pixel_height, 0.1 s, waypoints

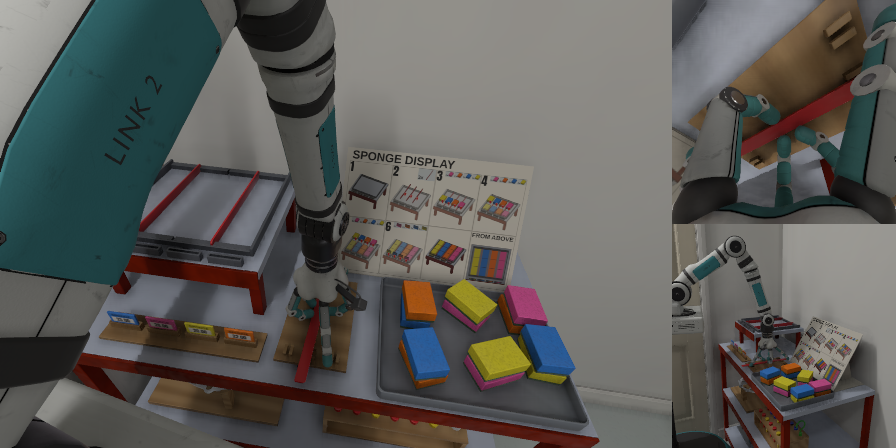R -6 575 424, 0 100 0, -99 0 16, 27, tips 0 -21 133, 112 -37 130, 13 17 132, -13 18 132, -113 -37 129. Base. Camera 596, 3 62 78, 100 -5 0

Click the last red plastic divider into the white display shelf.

R319312018500500501498t500500499i500500499m499500500r501498499l500500501 B500500500
